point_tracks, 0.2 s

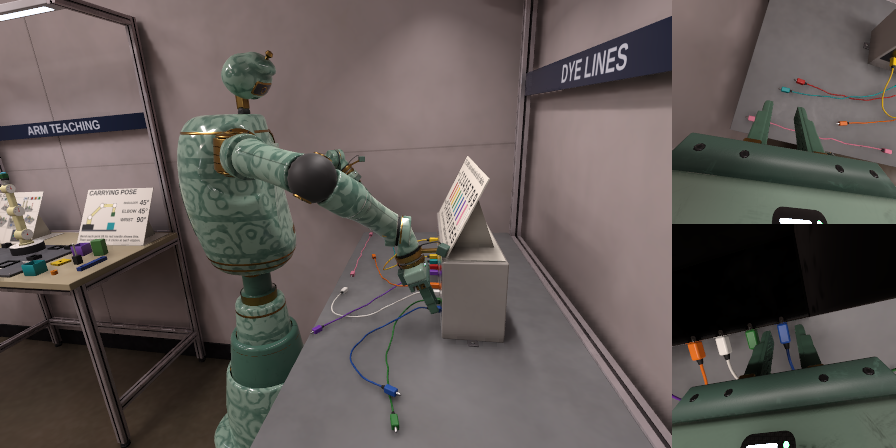R 242 200 888, 45 88 17, -24 30 -92, 30. L 136 -124 1533, 67 74 10, -19 30 -94, 30. Base. Camera 528, -8 -96 -28
0: (412.2, 262.0, 0.868)
1: (431.9, 298.3, 0.911)
2: (432.2, 308.4, 0.865)
10: (347.9, 173.4, 1.521)
11: (365.9, 195.6, 1.510)
12: (367.1, 193.0, 1.557)
base: (0.000, 0.000, 0.000)

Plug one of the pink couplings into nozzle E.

0: (409.5, 256.4, 0.865)
1: (430.0, 292.8, 0.908)
2: (430.2, 302.8, 0.862)
